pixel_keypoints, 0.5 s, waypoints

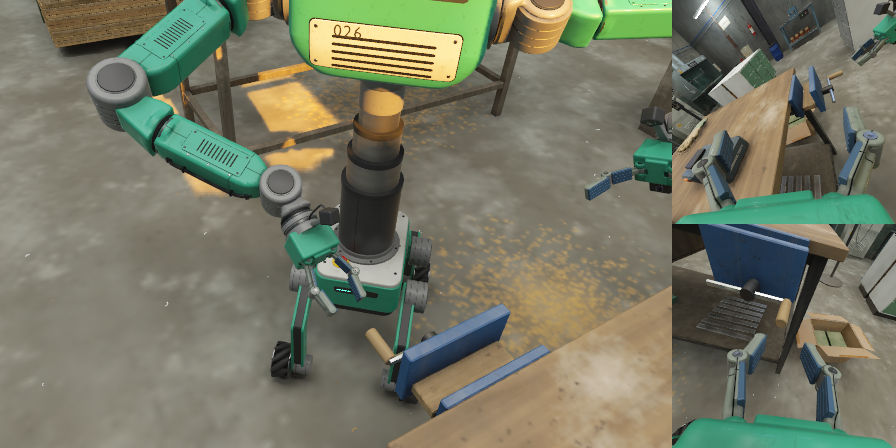R 14 123 858, 50 83 -26, -83 36 -43, 44. L 443 -30 796, -68 61 -41, -64 -22 73, 116. Camera 1463, 4 -74 -67

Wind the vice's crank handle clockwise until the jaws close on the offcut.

R493542500541627495508651498 L828401500749456500843482500
